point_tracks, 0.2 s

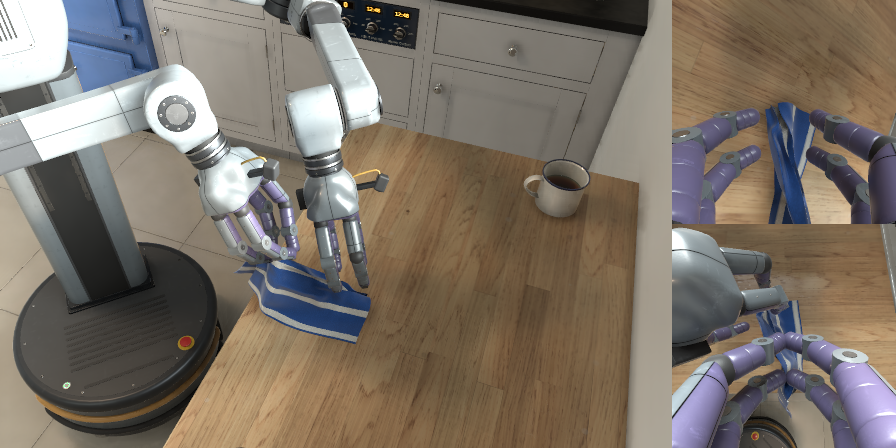R -89 36 930, 46 73 51, -35 68 -65, 0, tips 22 -5 177, 22 8 178, -22 11 177, -22 -7 176. L 21 77 997, 21 90 39, 0 40 -92, 50, tips 23 35 176, 22 -35 176, -22 -35 176, -22 35 175. Camera 1757, 0 -69 -73
0: (235.1, 187.5, 0.868)
1: (280.0, 241.7, 0.936)
2: (274.7, 250.8, 0.923)
3: (0.022, -0.005, 0.177)
4: (0.022, 0.008, 0.178)
5: (-0.022, 0.011, 0.177)
6: (-0.022, -0.007, 0.176)
10: (332.2, 203.3, 0.951)
11: (348.1, 279.5, 0.965)
12: (347.4, 259.7, 1.030)
13: (0.023, 0.035, 0.176)
14: (0.022, -0.035, 0.176)
15: (-0.022, -0.035, 0.176)
16: (-0.022, 0.035, 0.175)

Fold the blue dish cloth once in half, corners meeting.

0: (235.0, 188.3, 0.868)
1: (279.9, 242.5, 0.936)
2: (274.6, 251.6, 0.923)
3: (0.022, 0.023, 0.161)
4: (0.022, -0.033, 0.152)
5: (-0.022, -0.027, 0.155)
6: (-0.022, 0.029, 0.154)
10: (333.9, 216.1, 0.960)
11: (349.4, 291.8, 0.972)
12: (348.5, 271.5, 1.038)
15: (-0.022, -0.036, 0.176)
16: (-0.022, 0.035, 0.176)
